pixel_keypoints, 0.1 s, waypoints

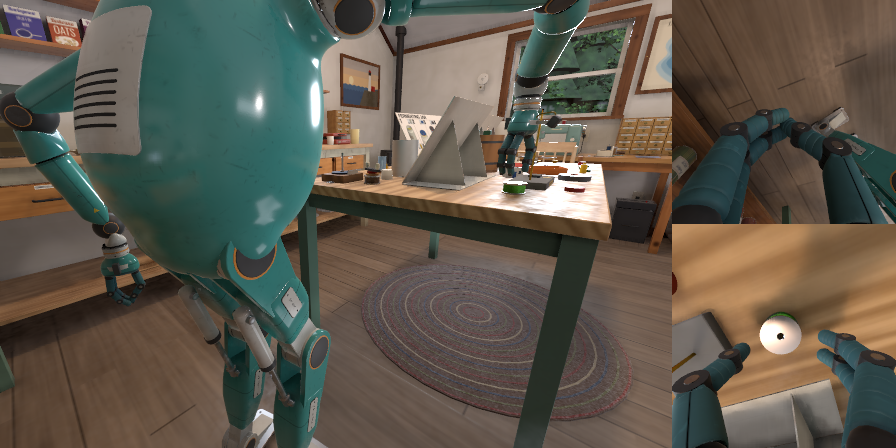R 496 -154 769, 2 95 30, -86 17 -49, 75, tips 0 -47 146, 12 45 147, -12 45 147. L -627 228 851, 2 95 30, 91 -14 39, 0, tips 0 4 145, 12 -3 146, -12 -3 146. Base. Camera 936, -2 -96 -29

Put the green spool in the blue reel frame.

R685362515687427516666432512t500502500i500500500m500500500 L284556501298609500290611500t500494497i500505498m500505498 B499500500
